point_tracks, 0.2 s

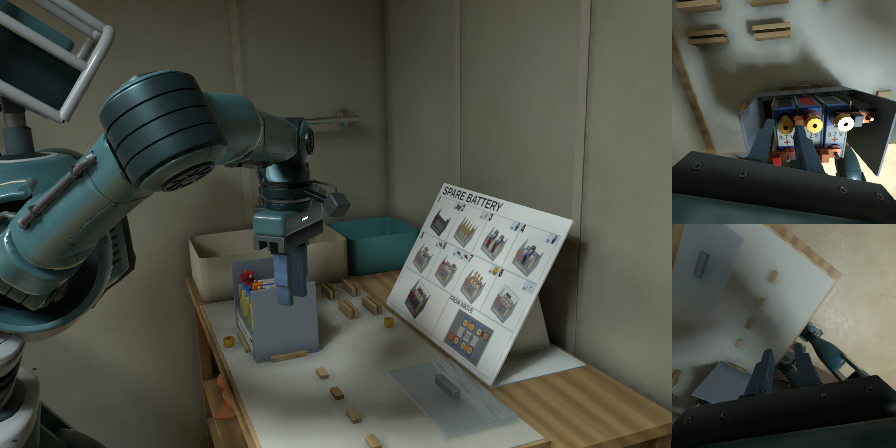R -61 94 859, 3 97 23, -43 22 -88, 28. L -110 73 1245, 4 97 24, 3 24 -97, 28. Base. Camera 1289, -5 -97 -23
0: (287.5, 206.3, 0.831)
1: (299.7, 285.5, 0.880)
2: (282.7, 296.5, 0.838)
10: (276.4, 200.9, 1.216)
11: (279.7, 262.9, 1.221)
12: (280.9, 255.8, 1.268)
base: (0.000, 0.000, 0.000)

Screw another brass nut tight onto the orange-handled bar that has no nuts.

0: (287.4, 206.3, 0.831)
1: (299.6, 285.5, 0.880)
2: (282.6, 296.5, 0.838)
10: (280.9, 188.7, 1.210)
11: (286.3, 251.5, 1.211)
12: (283.9, 244.1, 1.265)
